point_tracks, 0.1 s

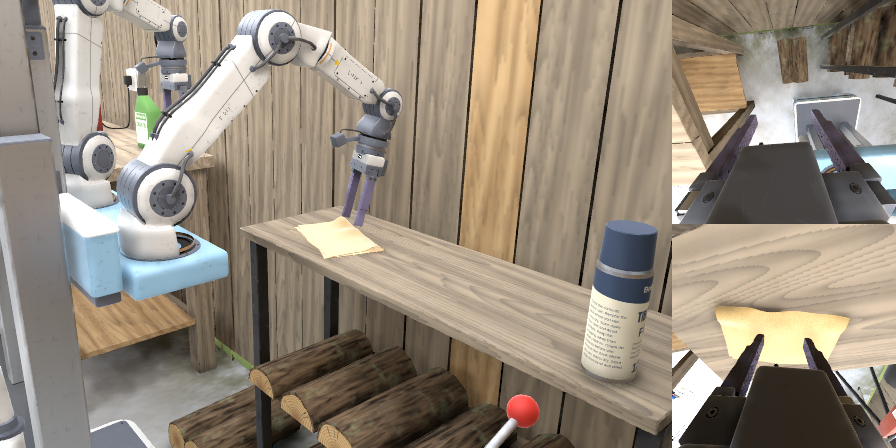R 36 -17 1287, -25 95 20, 36 28 -89, 58. L -412 -250 1558, -1 95 30, 64 24 -73, 80. Camera 421, 1 -95 -30
0: (366.3, 160.7, 1.262)
1: (345.1, 210.1, 1.322)
2: (359.1, 220.0, 1.252)
10: (173.0, 79.2, 1.522)
11: (185.1, 129.0, 1.521)
12: (167.9, 124.4, 1.594)

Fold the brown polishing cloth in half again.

0: (367.2, 169.8, 1.266)
1: (346.1, 218.6, 1.326)
2: (359.6, 229.0, 1.256)
10: (173.1, 79.3, 1.522)
11: (185.2, 129.1, 1.521)
12: (167.9, 124.4, 1.594)
